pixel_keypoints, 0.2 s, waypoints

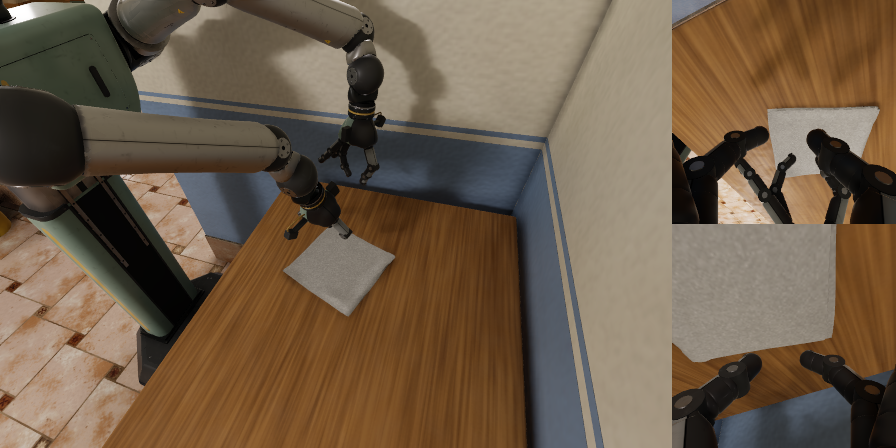R -2 10 780, 30 41 86, -71 -51 49, 32, tips 0 -28 144, 23 99 132, 0 21 146, -23 99 132. L 48 -125 806, -6 79 62, 70 47 -54, 32, tips 0 29 145, 23 -99 132, 0 -21 146, -23 -100 132. Camera 641, -6 -69 -72

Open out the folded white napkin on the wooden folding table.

R484468542511507536493492539t500501501i500504496m500505501r500504496 L522362506525437503507425505t500498500i500496497m500495501r500497497
